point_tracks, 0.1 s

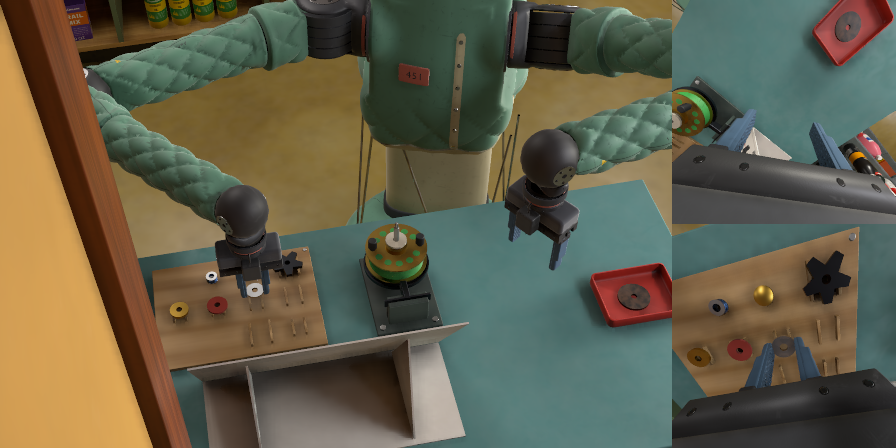R -147 116 1855, 4 66 75, 98 -15 8, 29. L 329 39 1695, 4 66 75, 68 53 -50, 75. Camera 1514, -4 -66 -75
0: (246.6, 244.4, 1.765)
1: (240.1, 289.1, 1.853)
2: (266.9, 284.8, 1.857)
10: (542.4, 197.2, 1.605)
11: (556.7, 262.4, 1.671)
12: (511.7, 231.0, 1.719)

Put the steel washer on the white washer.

0: (245.0, 233.8, 1.744)
1: (239.9, 279.2, 1.832)
2: (264.2, 275.4, 1.836)
10: (542.6, 197.1, 1.605)
11: (556.8, 262.3, 1.671)
12: (511.8, 230.8, 1.719)
